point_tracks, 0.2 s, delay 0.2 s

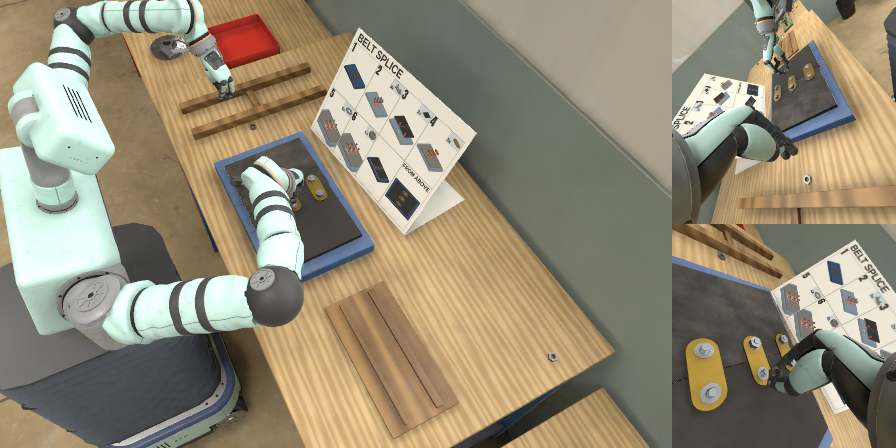R -101 -61 1181, -1 56 83, 50 -72 49, 5, tips 13 27 104, 13 52 105, 6 38 54. L -279 -315 1270, -2 55 83, -78 -53 34, 0, tips 11 -49 99, 17 -33 102, 4 -37 102. Base. Camera 1887, 0 -55 -83
0: (287.8, 162.6, 1.081)
1: (288.4, 200.5, 1.175)
2: (294.4, 192.9, 1.187)
3: (0.013, 0.027, 0.104)
4: (0.013, 0.052, 0.105)
5: (0.006, 0.038, 0.054)
10: (213.9, 56.2, 1.170)
11: (219.8, 94.3, 1.273)
12: (225.5, 97.9, 1.267)
13: (0.011, -0.049, 0.099)
14: (0.017, -0.033, 0.102)
15: (0.004, -0.037, 0.102)
base: (0.000, 0.000, 0.000)

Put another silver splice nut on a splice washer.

0: (287.5, 163.9, 1.097)
1: (289.0, 200.5, 1.191)
2: (293.5, 194.4, 1.201)
3: (0.013, 0.032, 0.103)
4: (0.014, 0.046, 0.103)
10: (214.0, 56.3, 1.170)
11: (219.9, 94.4, 1.273)
12: (225.6, 97.9, 1.267)
13: (0.014, -0.049, 0.098)
14: (0.016, -0.031, 0.101)
